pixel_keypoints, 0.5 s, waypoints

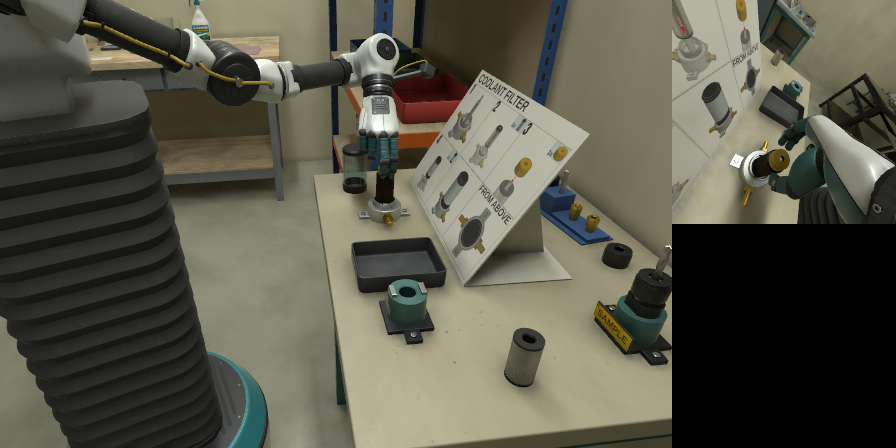R 102 -119 919, 2 86 52, 0 52 -86, 44, tips 15 17 124, 23 77 126, 7 77 125, -10 40 66, -21 39 60. Base. Camera 491, -2 -86 -52

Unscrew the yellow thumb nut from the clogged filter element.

R552326500547406488550418512t500512500i500486500m500487500r500501500l500500499 B500500500
